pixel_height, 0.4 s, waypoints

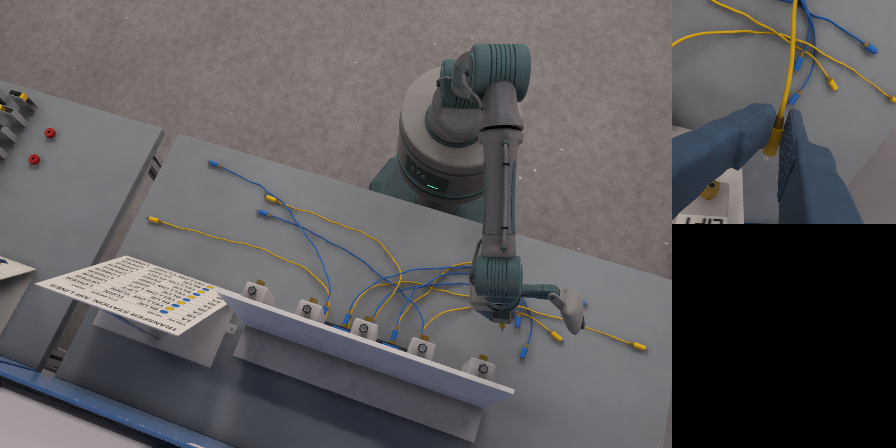R 298 1232 282, 25 97 -5, 96 -26 -14, 10. Base. Camera 1437, -4 93 37, 100 5 0

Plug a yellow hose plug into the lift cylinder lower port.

R488332198500521502495 B500500500
